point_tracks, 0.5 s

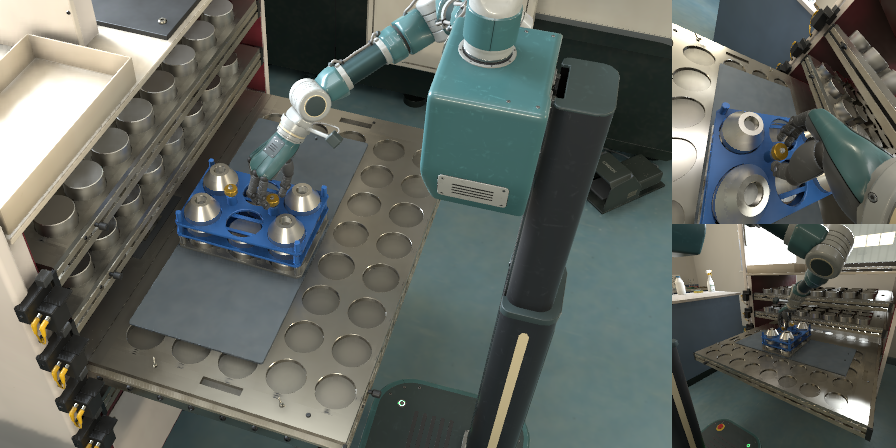R -131 -57 1759, -5 70 71, -76 43 -48, 31, tips 14 24 125, 24 70 125, 6 70 125, -10 39 64, -22 40 58. Base. Camera 1394, 1 -68 -73
0: (271.8, 152.0, 1.673)
1: (282.0, 190.8, 1.771)
2: (262.3, 201.1, 1.746)
3: (0.014, 0.024, 0.125)
4: (0.024, 0.070, 0.125)
5: (0.006, 0.070, 0.125)
6: (-0.010, 0.039, 0.064)
7: (-0.022, 0.040, 0.058)
base: (0.000, 0.000, 0.000)

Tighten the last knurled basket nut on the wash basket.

0: (268.7, 150.5, 1.675)
1: (272.4, 187.9, 1.775)
2: (269.9, 202.7, 1.743)
3: (0.015, 0.030, 0.124)
4: (0.024, 0.068, 0.125)
5: (0.006, 0.068, 0.125)
6: (-0.010, 0.040, 0.065)
7: (-0.021, 0.039, 0.060)
